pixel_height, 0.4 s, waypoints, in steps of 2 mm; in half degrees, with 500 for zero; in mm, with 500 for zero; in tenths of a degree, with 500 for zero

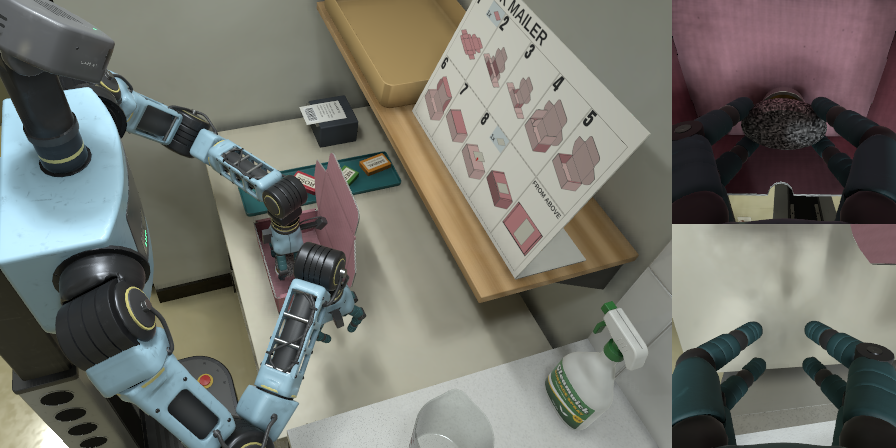R 53 968 535, 17 98 7, 91 -18 37, 34, tips 18 -25 131, 19 25 131, -19 25 131, -19 -25 131. L -54 1059 742, 0 100 0, 31 0 -95, 47, tips 19 30 130, 19 -33 131, -19 -30 131, -19 34 131. Base. Camera 1906, 4 78 63, 100 -6 0

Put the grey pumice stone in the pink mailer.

R334324468500500500501t500500500i500501500m500501500r500500500 L285263419500500499485t499490498i501522495m501518496r501478495 B500500500
